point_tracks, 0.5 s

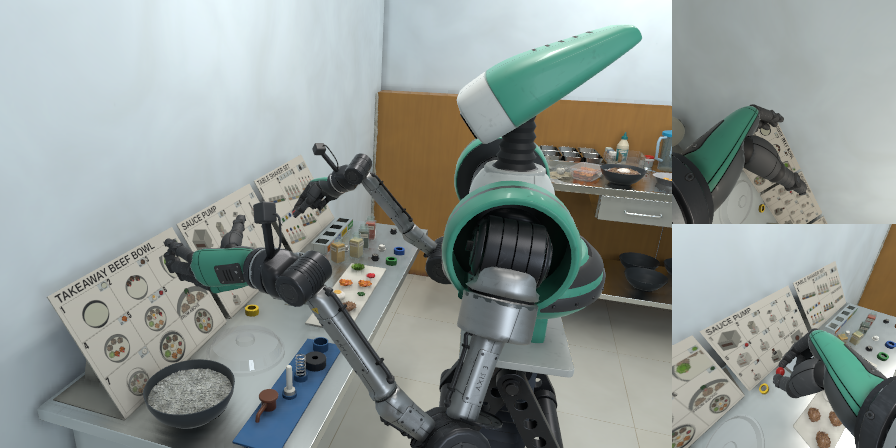R -102 -35 1440, -66 73 16, -15 -35 93, 4, tips 15 33 125, 16 60 125, 7 44 68, -10 42 60, -21 40 54. L -207 16 875, -34 -42 84, 91 -36 19, 96, tips 15 12 123, 21 -106 124, 4 -106 125, -13 -107 122, -28 -104 102. Base. Camera 797, 1 -94 -35
0: (326.2, 175.8, 1.421)
1: (296.4, 211.3, 1.429)
2: (295.6, 208.4, 1.451)
3: (0.015, 0.033, 0.125)
4: (0.016, 0.060, 0.125)
5: (0.007, 0.044, 0.068)
6: (-0.010, 0.042, 0.060)
7: (-0.021, 0.040, 0.054)
10: (216.9, 270.1, 0.774)
11: (239.5, 219.8, 0.886)
12: (169.9, 246.3, 0.864)
13: (0.015, 0.012, 0.123)
14: (0.021, -0.106, 0.124)
15: (0.004, -0.106, 0.125)
16: (-0.013, -0.107, 0.122)
17: (-0.028, -0.104, 0.102)
base: (0.000, 0.000, 0.000)

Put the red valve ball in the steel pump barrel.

0: (326.3, 178.7, 1.537)
1: (298.4, 210.7, 1.552)
2: (298.1, 208.4, 1.570)
3: (0.016, 0.041, 0.123)
4: (0.017, 0.052, 0.123)
5: (0.007, 0.044, 0.066)
6: (-0.010, 0.043, 0.058)
7: (-0.021, 0.040, 0.053)
10: (216.9, 270.0, 0.774)
11: (239.5, 219.6, 0.886)
12: (169.9, 246.2, 0.864)
